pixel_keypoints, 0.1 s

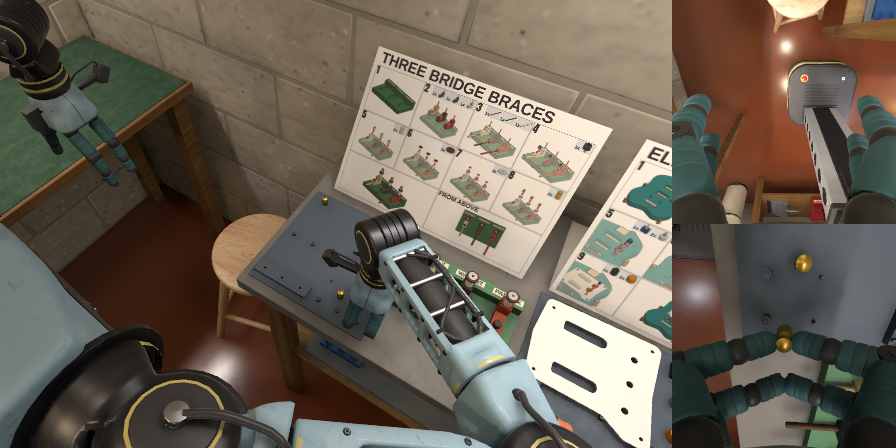R 59 149 717, -3 59 81, 46 -71 53, 7, tips 19 -11 109, 19 12 109, -19 6 107, -19 -6 108. L -404 -112 695, -2 59 81, 86 43 -29, 112, tips 19 66 131, 19 -66 131, -19 -66 131, -19 66 131. Base. Camera 1553, 2 -59 -81

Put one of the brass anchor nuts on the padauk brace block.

R568555468557619474557602471t500503498i500495497m500497498r500503498 L220308500285421500231376500 B500500500
